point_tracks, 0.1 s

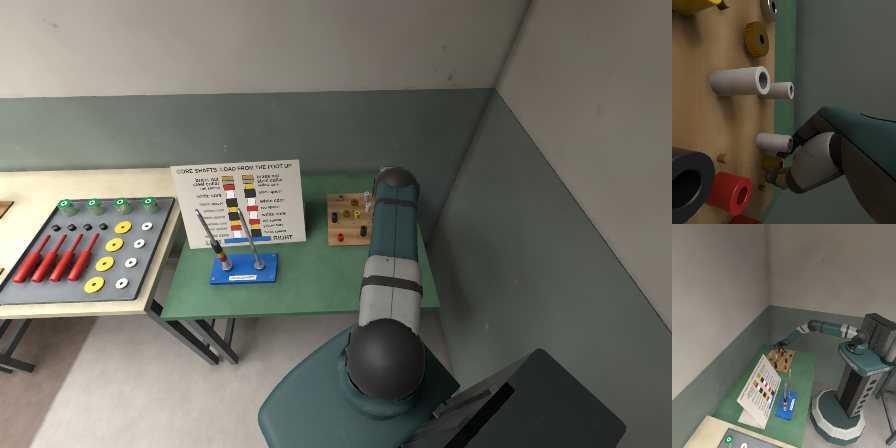R 213 -123 1234, 55 22 81, -51 -67 53, 5, tips 15 33 125, 15 64 126, 7 44 74. Base. Head -36 52. Camera 1645, 0 -62 -78
0: (374.2, 183.3, 1.137)
1: (389.2, 194.9, 1.227)
2: (385.4, 191.0, 1.240)
3: (0.015, 0.033, 0.125)
4: (0.015, 0.064, 0.126)
5: (0.007, 0.044, 0.074)
base: (0.000, 0.000, 0.000)
head: (-0.621, 0.902)

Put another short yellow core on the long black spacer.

0: (374.2, 183.3, 1.136)
1: (388.8, 194.4, 1.227)
2: (385.9, 191.4, 1.238)
3: (0.016, 0.040, 0.123)
4: (0.016, 0.057, 0.124)
5: (0.007, 0.044, 0.071)
